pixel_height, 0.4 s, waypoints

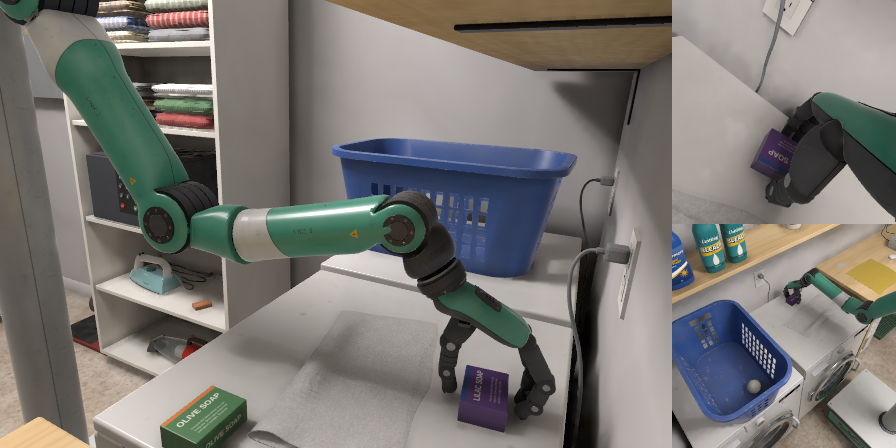R 218 401 545, 0 100 0, 93 0 -36, 76, tips 22 9 153, 30 106 155, 6 106 155. Camera 425, 1 29 96, 100 -2 0

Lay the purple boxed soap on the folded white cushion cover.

R485390023500500500488t500509500i500492500m500491500
